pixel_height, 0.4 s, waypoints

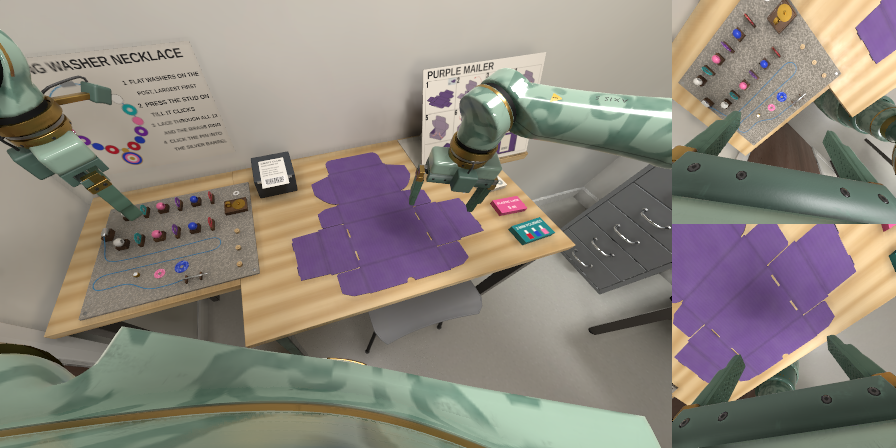R 224 397 331, 0 100 0, 99 0 -15, 110. L -377 311 275, 0 100 0, 78 0 -63, 110. Base. Head 9 55. Camera 572, 0 82 57, 100 0 0

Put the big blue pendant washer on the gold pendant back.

R441200177 L148224167 B500500500
